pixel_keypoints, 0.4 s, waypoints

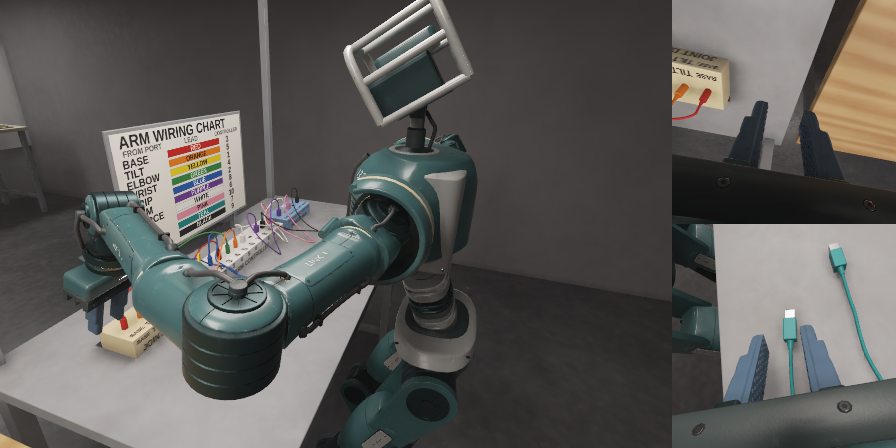R 63 76 1190, -28 89 -37, -94 -16 31, 30. L -377 155 599, -34 81 47, -33 36 -87, 30. Base. Camera 598, 3 -92 -39

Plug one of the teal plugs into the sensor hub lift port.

R526512493521563493507557499 L275556500 B500500500
